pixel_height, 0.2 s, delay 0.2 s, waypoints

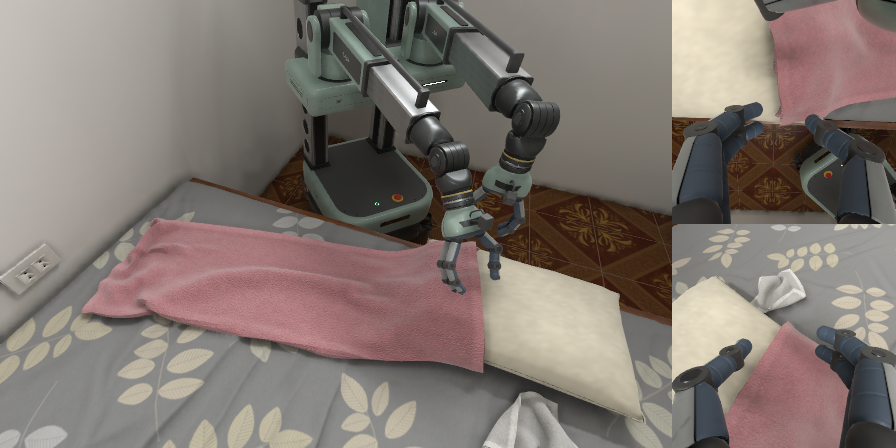R 285 556 378, 24 69 -68, -94 0 -34, 70, tips 0 -44 145, 12 43 147, -12 43 147. L 352 548 522, -5 99 -13, -93 0 38, 45, tips 0 32 145, 12 -31 147, -12 -31 147. Camera 775, 1 73 69, 100 -1 0

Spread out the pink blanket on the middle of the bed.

R467292170500500500501t500500500i500500500m500500500 L480237177500500500501t500501500i500500500m500499500
